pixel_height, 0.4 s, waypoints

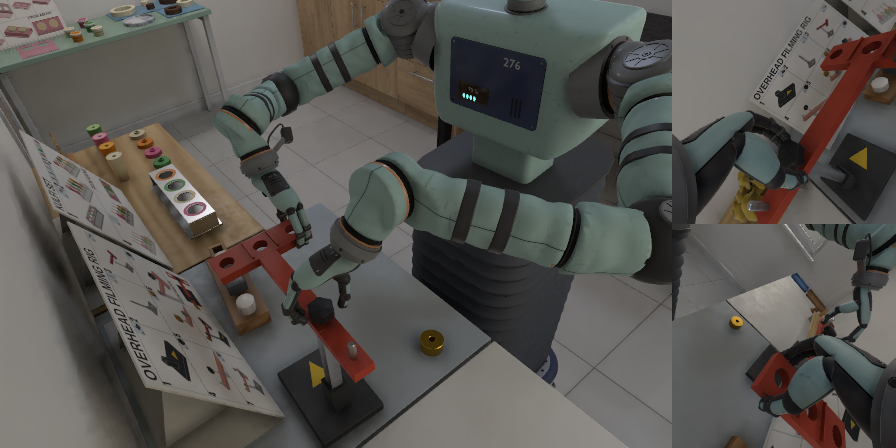R -123 531 620, 0 100 0, 55 0 -84, 51, tips 13 8 104, 20 71 105, 5 71 105. L -65 500 419, 0 100 0, 95 0 31, 45, tips 13 -11 104, 20 -68 105, 5 -68 105. Base. Camera 761, -6 64 76, 100 9 0

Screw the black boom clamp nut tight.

R292230230500500500486t501519497i499490499m500489498 L320306261500406499499t500500500i500499500m500500500 B500500500
